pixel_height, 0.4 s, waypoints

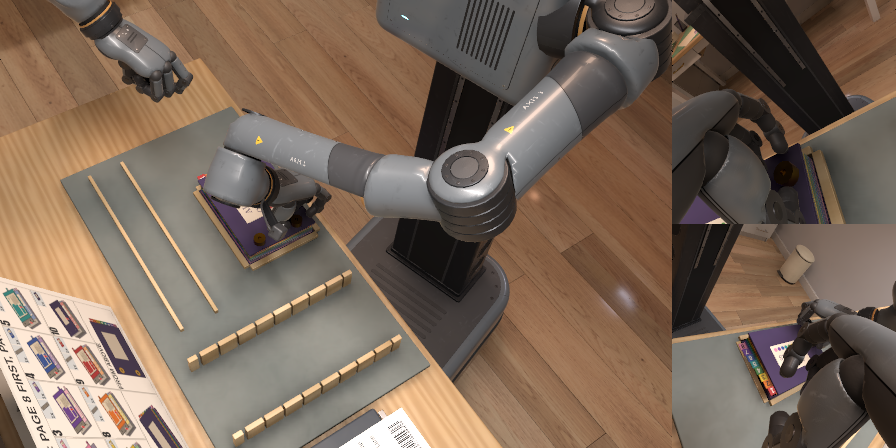R -231 917 862, 0 100 0, 93 0 -36, 18, tips 17 22 108, 26 70 109, 6 44 75, -13 40 66. L 2 1047 709, 2 100 2, -72 2 -70, 18, tips 17 -22 107, 26 -70 109, 6 -44 74, -13 -40 66. Camera 1091, 5 83 56, 100 -6 0

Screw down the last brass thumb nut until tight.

R156090175500500500499t500500500i500500500m500500500r500500500 L295215055500488500501t500501501i500499500m500500501r500500500
